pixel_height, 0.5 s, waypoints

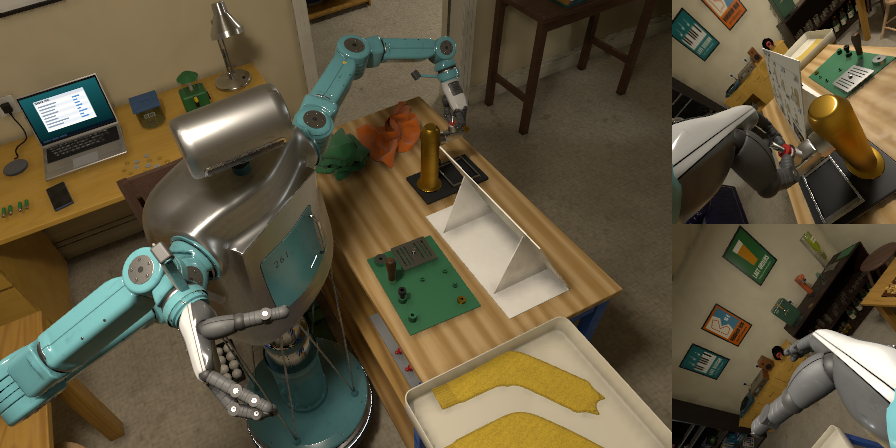R -145 581 317, 99 0 -16, -15 29 -94, 96, tips 15 -12 123, 21 106 124, 4 106 125. L 243 1003 1287, 1 100 -2, -41 2 91, 5, tips 18 -32 106, 18 -60 108, 6 -45 63. Base. Camera 1223, -8 73 68, 99 11 0

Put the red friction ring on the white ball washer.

R272358641 L453125219501500500505t500503501i500497501m500500500 B500500500
